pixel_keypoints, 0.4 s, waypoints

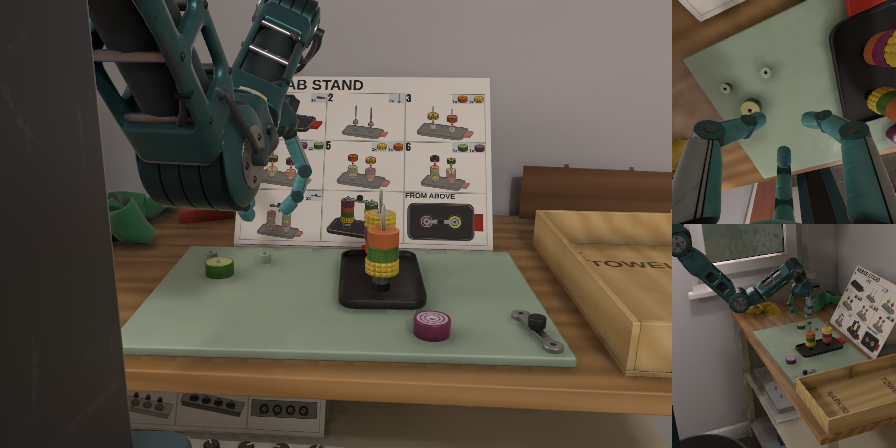R -100 -27 836, 0 96 28, 60 23 -77, 48, tips 0 -33 152, 28 16 153, -28 16 152. Camera 331, 0 -96 -28

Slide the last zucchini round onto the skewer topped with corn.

R379379534370500531396517536t500500500i500500500m500500500
